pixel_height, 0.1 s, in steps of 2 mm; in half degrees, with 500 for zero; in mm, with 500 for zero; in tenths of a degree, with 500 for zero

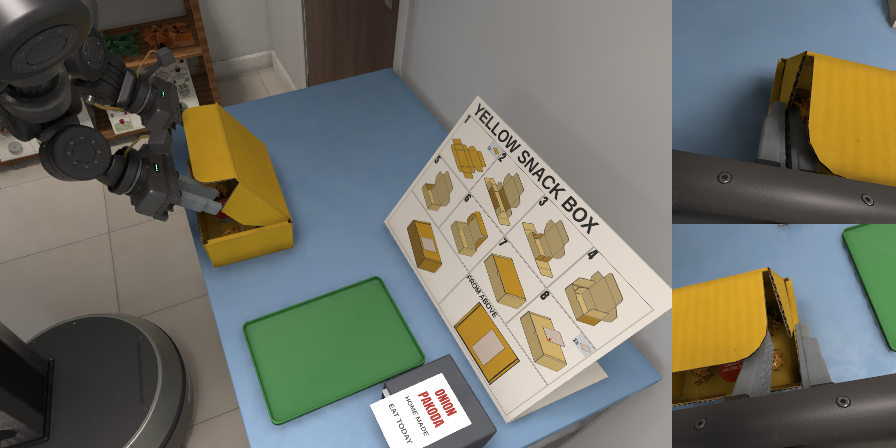R -205 563 518, 68 69 24, 33 0 -94, 22. L -251 584 729, 68 69 22, 30 1 -95, 2. Base. Camera 1528, 0 77 64, 100 0 0

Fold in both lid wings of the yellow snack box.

R189188496497491505500 L207127472499500500498 B500500500
